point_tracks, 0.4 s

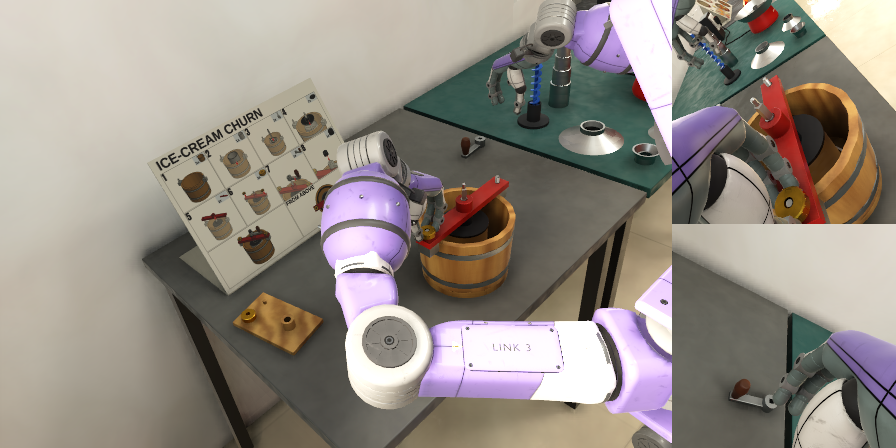R 370 -261 1229, 15 78 61, -42 -51 75, 47, tips 15 16 124, 24 77 125, 7 78 125, -10 40 66. L 151 10 965, 15 78 61, -64 55 -54, 17, tips 13 -31 124, 23 -66 125, 5 -61 124, -10 -43 56. Base. Camera 1557, -14 -78 -61
0: (508.5, 48.4, 1.157)
1: (516.5, 107.6, 1.204)
2: (496.6, 96.9, 1.255)
3: (0.015, 0.016, 0.124)
4: (0.024, 0.077, 0.125)
5: (0.007, 0.078, 0.125)
6: (-0.010, 0.040, 0.066)
10: (420.2, 169.6, 0.892)
11: (417.9, 234.7, 0.955)
12: (430.0, 222.7, 0.975)
13: (0.013, -0.031, 0.124)
14: (0.023, -0.066, 0.125)
15: (0.005, -0.061, 0.124)
16: (-0.010, -0.043, 0.056)
base: (0.000, 0.000, 0.000)

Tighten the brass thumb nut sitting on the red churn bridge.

0: (508.8, 48.3, 1.156)
1: (516.8, 107.5, 1.204)
2: (496.8, 96.8, 1.254)
10: (421.1, 169.6, 0.891)
11: (420.9, 232.5, 0.958)
12: (428.8, 225.8, 0.969)
13: (0.018, -0.064, 0.109)
14: (0.021, -0.046, 0.118)
15: (0.005, -0.050, 0.119)
